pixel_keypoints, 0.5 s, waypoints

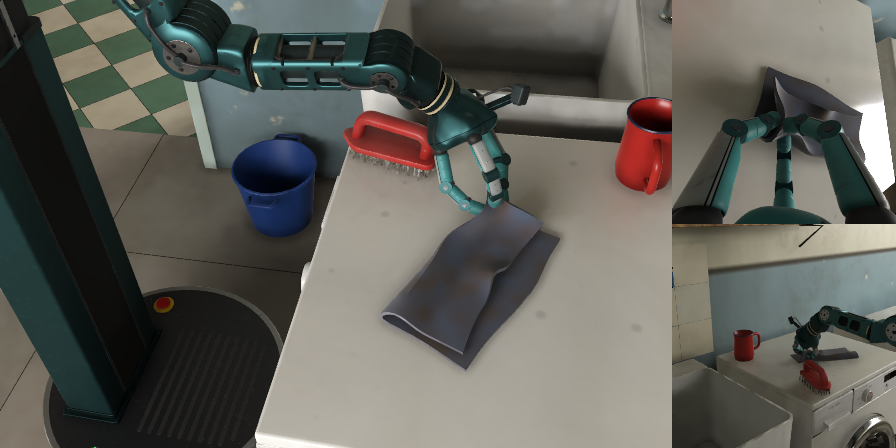R 217 -33 1081, 43 89 14, -72 43 -54, 9, tips 0 -13 154, 3 2 147, -18 10 152. Camera 807, -7 -71 -70

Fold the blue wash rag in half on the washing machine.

R614357510662464500653474505t500513494i495497497m501500500
